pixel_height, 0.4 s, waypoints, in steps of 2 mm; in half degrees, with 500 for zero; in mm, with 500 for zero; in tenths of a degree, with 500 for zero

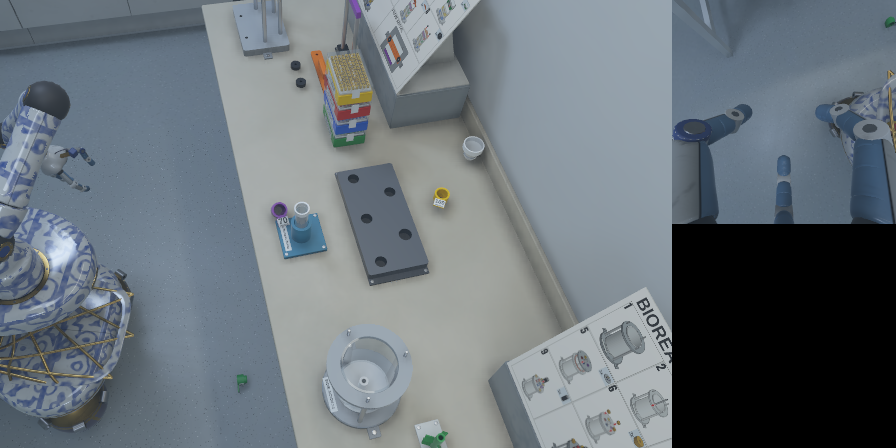R -668 1529 1069, 48 87 11, -45 36 -82, 81, tips 0 -49 147, 42 24 147, -42 24 146. Base. Camera 2013, 5 85 52, 100 -6 0

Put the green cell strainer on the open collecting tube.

R090193194500500500501t500500500i501500500m500500500
